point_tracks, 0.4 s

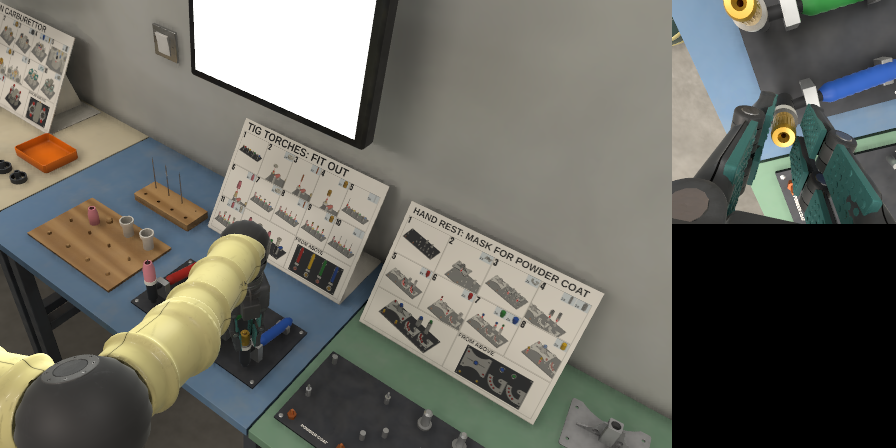R -177 212 1136, -10 76 64, 92 -17 35, 24. Base. Camera 1026, 10 -76 -64
0: (243.9, 289.5, 1.059)
1: (232.7, 334.7, 1.128)
2: (254.8, 329.4, 1.143)
base: (0.000, 0.000, 0.000)

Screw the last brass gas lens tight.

0: (243.2, 289.0, 1.058)
1: (238.6, 333.0, 1.131)
2: (248.7, 330.6, 1.138)
